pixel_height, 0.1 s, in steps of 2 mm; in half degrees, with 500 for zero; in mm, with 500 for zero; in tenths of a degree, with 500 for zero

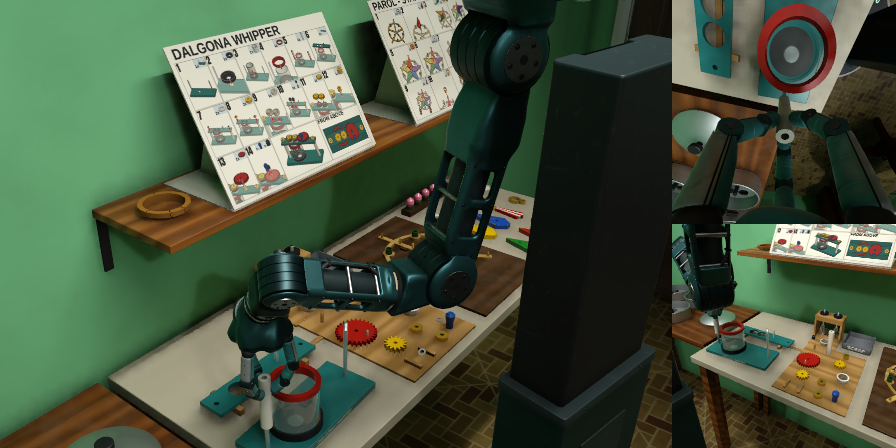R -114 749 899, 0 100 0, 58 0 -81, 14, tips 0 -14 152, 13 8 152, -13 8 152. Base. Camera 1698, 0 45 89, 100 0 0

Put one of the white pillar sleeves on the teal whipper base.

R263387472500503500486t501509496i485490491m513496494 B500500500
